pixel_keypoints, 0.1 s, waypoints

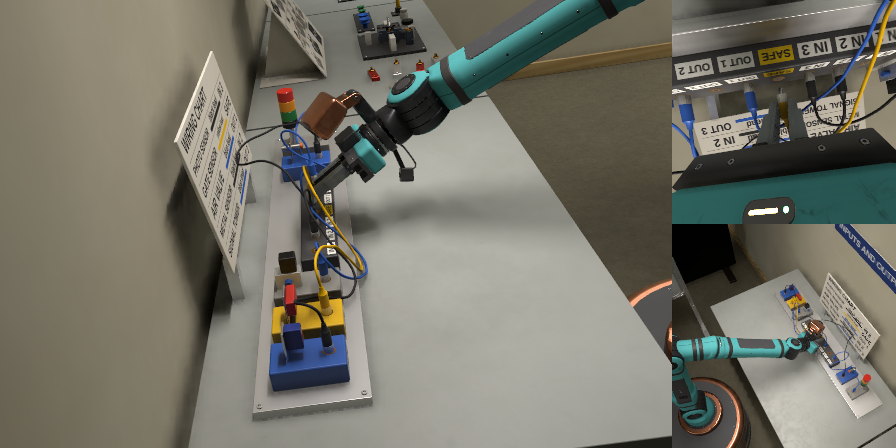R -33 -61 1188, -76 63 16, 21 47 -86, 12. Camera 627, -14 -85 -50

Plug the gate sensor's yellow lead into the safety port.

R533381502478446497481453506
